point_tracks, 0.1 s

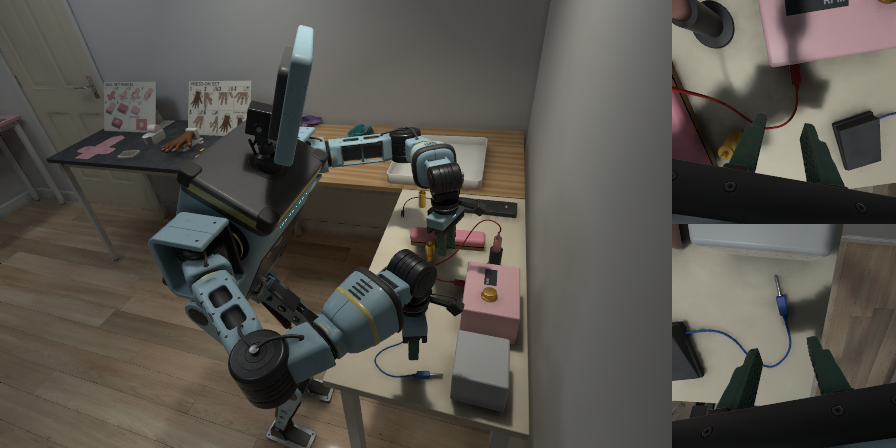R 164 258 869, 11 81 58, -4 59 -81, 47. L 299 63 1087, 17 83 52, -66 49 -57, 36. Base. Camera 1649, -11 -81 -58
0: (410.9, 304.4, 0.799)
1: (409.3, 330.1, 0.896)
2: (412.8, 355.9, 0.842)
10: (444.4, 208.2, 1.024)
11: (440.4, 251.7, 1.071)
12: (450.9, 240.8, 1.102)
base: (0.000, 0.000, 0.000)

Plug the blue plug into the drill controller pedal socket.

0: (413.9, 306.8, 0.802)
1: (412.1, 332.7, 0.898)
2: (415.4, 357.4, 0.846)
10: (440.3, 202.9, 1.035)
11: (436.1, 246.2, 1.081)
12: (448.9, 236.6, 1.109)
